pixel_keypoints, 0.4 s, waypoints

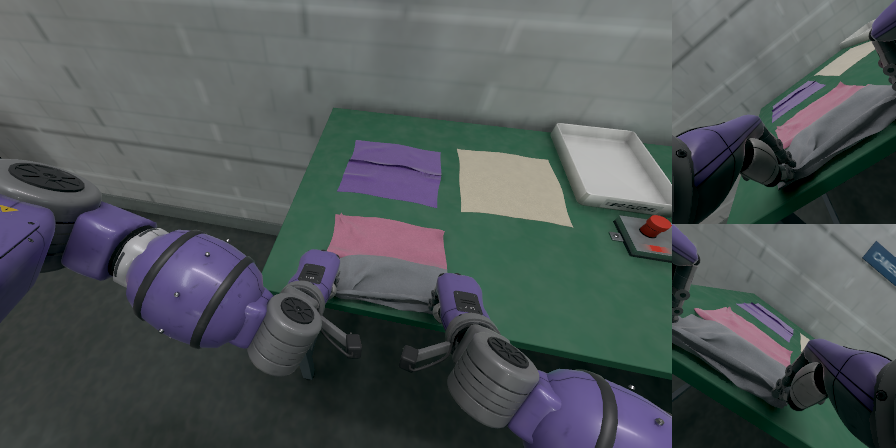R 181 145 542, 6 41 91, 20 -90 39, 0, tips 14 47 122, 23 43 123, 6 54 128, -10 43 56. L -14 113 569, 5 40 91, -20 90 -39, 0, tips 16 -40 125, 25 -51 126, 6 -48 124, -10 -43 55. Base. Head 12 50. Camera 540, 0 -64 -77

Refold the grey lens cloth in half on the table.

R619618486598646486599629487t507536476i492483490m497473482r500500500 L483580486488616484491595489t506455471i491525487m498519487r500501501 B500500500
